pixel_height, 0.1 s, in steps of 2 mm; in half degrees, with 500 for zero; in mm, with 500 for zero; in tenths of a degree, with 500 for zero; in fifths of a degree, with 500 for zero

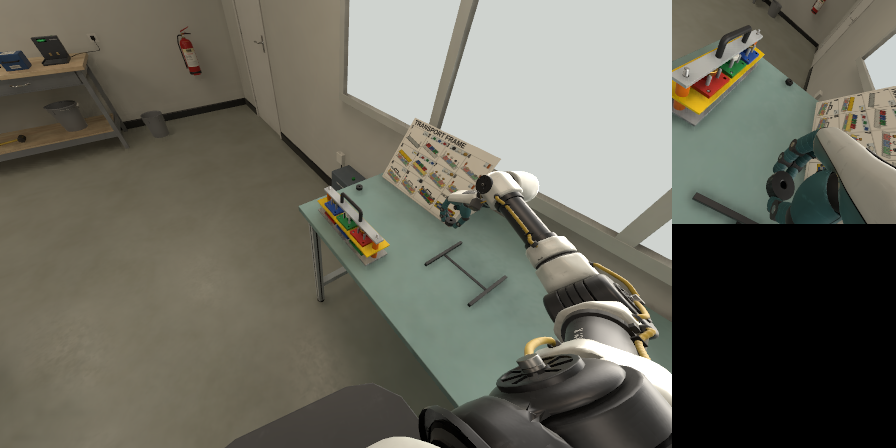R 364 566 573, 0 100 -1, -49 0 87, 23, tips 15 29 124, 24 67 126, 6 67 125, -10 43 56, -22 42 51. Base. Head -22 45. Camera 1558, 0 71 70, 100 0 0

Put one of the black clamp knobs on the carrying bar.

R434221496500471500485t502518494i498490498m499491497r500500500l500500500 B500500500
